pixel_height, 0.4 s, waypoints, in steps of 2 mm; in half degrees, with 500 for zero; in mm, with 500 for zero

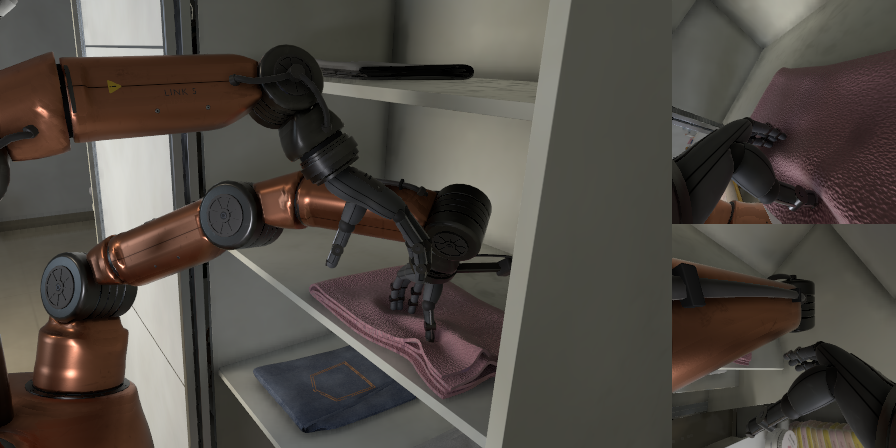R 52 220 549, 0 100 0, 98 0 -19, 81, tips 13 -10 103, 18 89 104, 3 90 105, -11 90 102. L 136 368 699, -2 100 1, 22 1 -98, 81, tips 12 6 102, 17 -81 106, 1 -94 104, -10 -90 102. Camera 1373, 1 30 95, 100 -3 0

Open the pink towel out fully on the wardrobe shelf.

R375263576 L422306515500522500500t500503500i500498500m502504501r500500500
